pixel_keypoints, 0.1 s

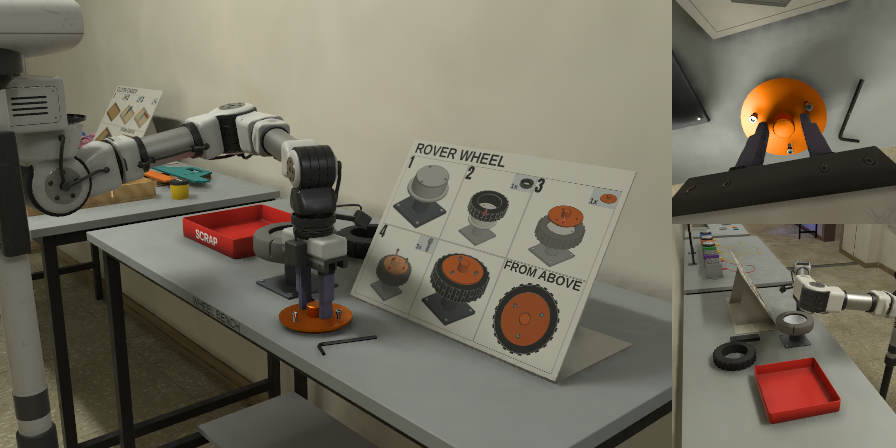R -33 130 1123, 1 97 25, 62 19 -76, 44. Base. Camera 438, 0 -97 -25

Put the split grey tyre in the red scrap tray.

R477505498467605498491622498 B500500500
